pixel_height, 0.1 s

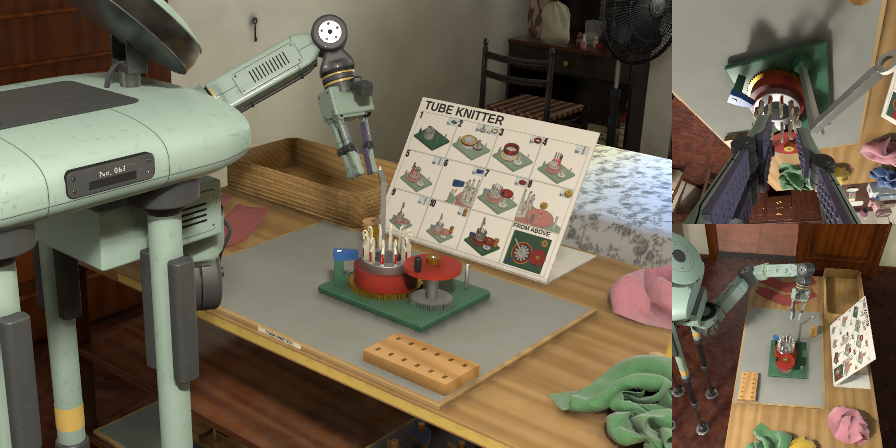R 54 540 1781, 26 88 -40, 85 -1 53, 23. Base. Camera 763, 0 34 94, 100 -1 0

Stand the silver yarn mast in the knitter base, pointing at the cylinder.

R371160229527532512500 B500500500
